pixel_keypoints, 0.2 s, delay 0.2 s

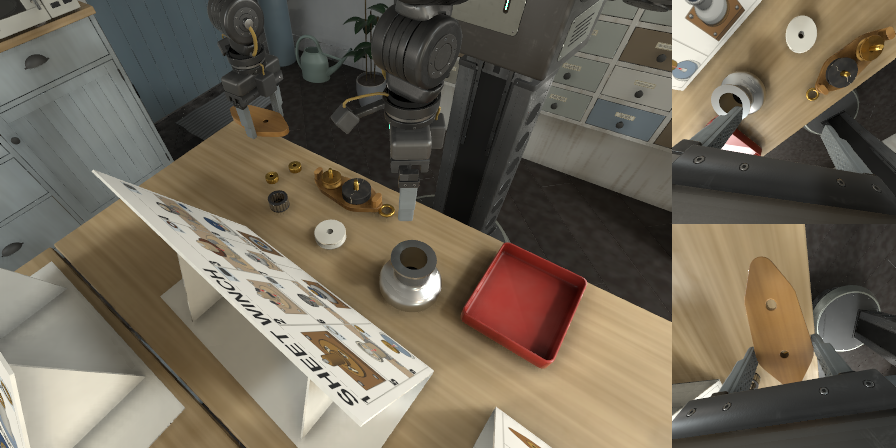R -150 -216 771, 8 63 78, 59 -66 47, 73. L 103 -62 559, 8 63 77, 7 -78 63, 110. Base. Camera 546, -8 -63 -78

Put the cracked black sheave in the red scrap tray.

R402258519404355521431325514 L558328544557386533552471542 B500500500
